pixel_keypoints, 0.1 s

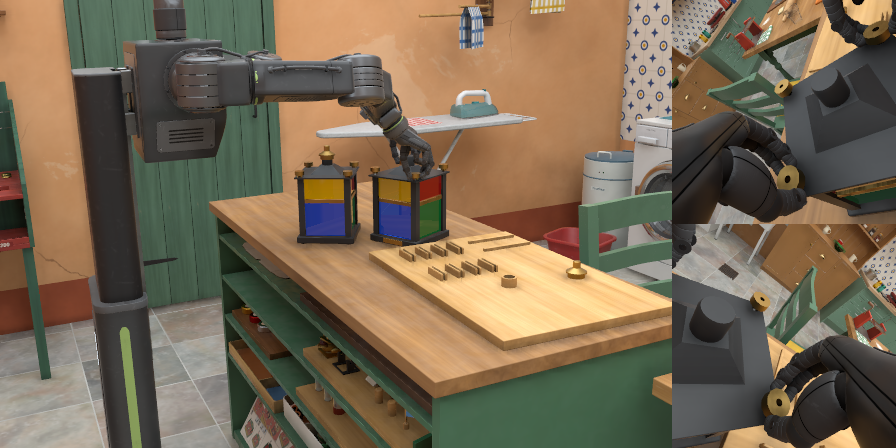R 196 -123 1863, 3 96 27, 98 -7 17, 17, tips 10 23 104, 20 54 105, 5 53 104, -8 34 49, -18 34 45. L 181 -170 2033, 1 96 28, -95 -8 31, 19, tips 13 -24 105, 20 -55 105, 5 -55 105, -8 -34 50, -18 -33 45. Base. Camera 572, -3 -96 -26

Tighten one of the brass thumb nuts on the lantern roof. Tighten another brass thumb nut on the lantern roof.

R577351501569424506586424496t501500500i500502500m500502500r500500501l500500501 L566337502560403505573405495t500500500i500499500m500499500r500500501l500500501 B500500500
